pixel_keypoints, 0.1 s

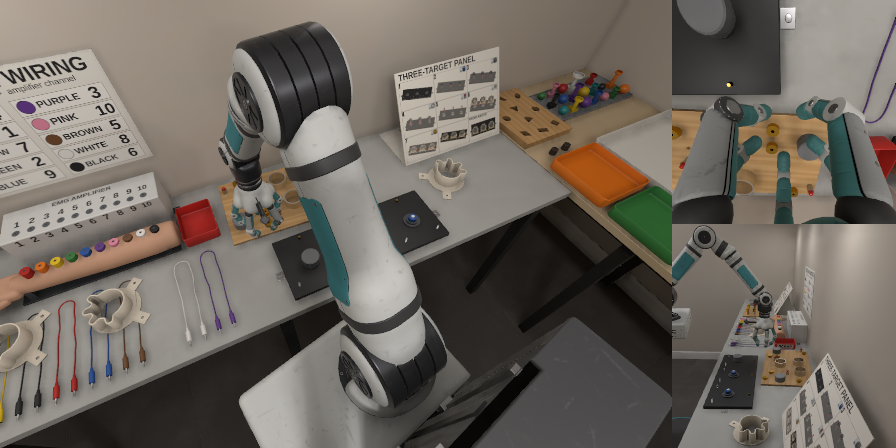R -204 -9 908, 1 60 80, -87 -38 30, 59, tips 0 -37 146, 36 -12 146, 22 30 146, -22 30 146, -36 -11 146. Base. Head -37 54. Camera 816, 0 -59 -80

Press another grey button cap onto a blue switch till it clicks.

R401438521422490520402476517t500500500i500500500m500500500r500500500l500500500 B500500500 E501499
